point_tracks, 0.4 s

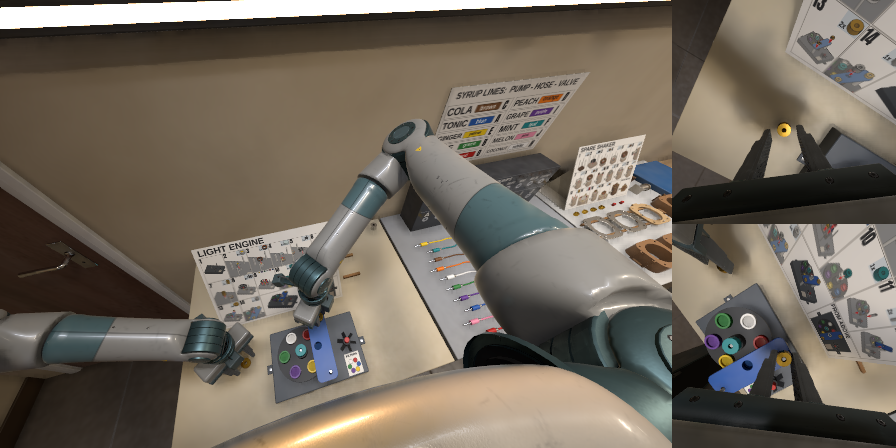R -52 272 658, 0 65 76, 38 -70 60, 25. L -275 410 665, 0 65 76, 56 -63 54, 46. Base. Camera 812, 0 -65 -76
0: (314.5, 299.8, 0.567)
1: (313.9, 323.1, 0.645)
2: (320.5, 308.4, 0.672)
10: (227.7, 352.5, 0.574)
11: (250.8, 350.6, 0.683)
12: (233.4, 371.9, 0.648)
base: (0.000, 0.000, 0.000)

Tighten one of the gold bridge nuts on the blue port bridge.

0: (314.5, 299.5, 0.567)
1: (311.2, 316.0, 0.657)
2: (323.4, 314.5, 0.660)
10: (227.7, 352.6, 0.574)
11: (250.9, 350.7, 0.683)
12: (233.4, 372.0, 0.648)
